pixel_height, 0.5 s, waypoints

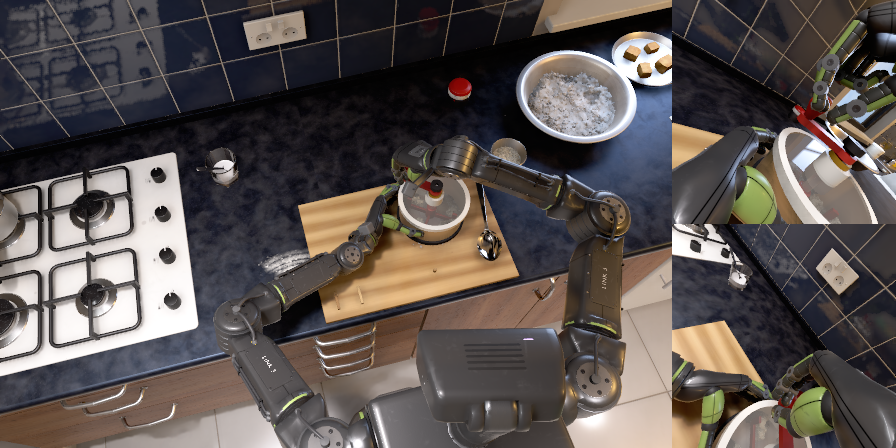R 112 1087 652, 0 100 0, -63 0 78, 4, tips 15 37 124, 24 56 125, 7 56 125, -10 40 66, -22 39 59. L 134 1196 642, 94 26 23, 24 0 -97, 96, tips 15 24 116, 21 -113 121, 4 -111 123, -12 -112 118, -27 -103 103. Base. Camera 1263, -4 89 45, 100 4 0

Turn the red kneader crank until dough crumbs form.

R433150175500500500501t500500500i500501500m499501501r500500500l500500500 L413207067500500500500t501499500i500507503m500503500r500500500l500499500 B500500500
